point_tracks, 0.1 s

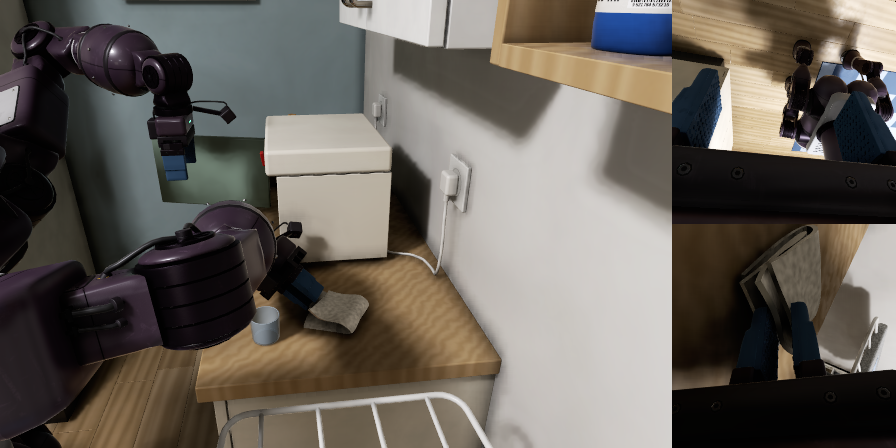R -44 123 789, 77 63 4, 56 -65 -51, 15. L -307 -117 908, 0 90 44, 13 43 -89, 94. Camera 1292, 0 -90 -44
0: (255.1, 250.4, 0.784)
1: (304.1, 299.7, 0.798)
2: (314.8, 288.2, 0.780)
10: (171.4, 103.0, 0.856)
11: (175.5, 173.8, 0.857)
12: (185.4, 155.5, 0.959)

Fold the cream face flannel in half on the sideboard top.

0: (255.1, 250.7, 0.784)
1: (302.8, 301.5, 0.801)
2: (316.4, 286.6, 0.778)
10: (171.4, 103.1, 0.856)
11: (175.5, 173.9, 0.857)
12: (185.5, 155.6, 0.959)
